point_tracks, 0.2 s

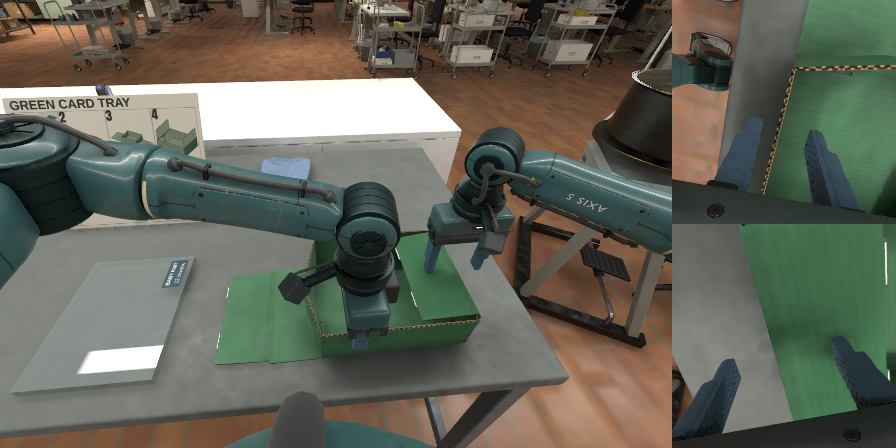R 206 69 527, 0 75 66, -99 7 -8, 76. L 32 152 442, 0 75 66, -11 -66 74, 36. Base. Head -6 41. Camera 494, 0 -75 -66
0: (472.8, 209.0, 0.448)
1: (478.3, 260.2, 0.531)
2: (425.7, 264.7, 0.523)
10: (361.1, 274.6, 0.362)
11: (353.5, 309.6, 0.463)
12: (359.7, 344.8, 0.421)
base: (0.000, 0.000, 0.000)
head: (-0.099, 0.721)

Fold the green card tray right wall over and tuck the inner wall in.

0: (472.6, 209.9, 0.449)
1: (478.4, 260.8, 0.532)
2: (425.8, 265.4, 0.525)
10: (359.1, 255.1, 0.349)
11: (353.8, 295.4, 0.450)
12: (360.3, 330.2, 0.408)
